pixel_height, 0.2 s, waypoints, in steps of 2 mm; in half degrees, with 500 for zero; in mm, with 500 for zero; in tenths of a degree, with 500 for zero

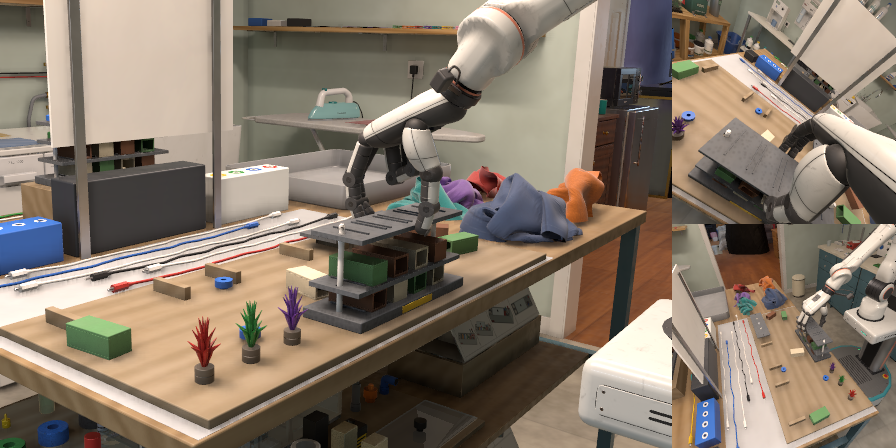R 89 242 1092, 0 100 1, -80 -1 60, 79, tips 21 17 177, 33 117 178, 9 118 178, -15 60 79, -31 59 72. Base. Camera 1233, 1 23 97, 100 -3 0

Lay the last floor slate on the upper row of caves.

R391225488500500499485t501524497i499488499m500488498r500500500l501500500 B500500500
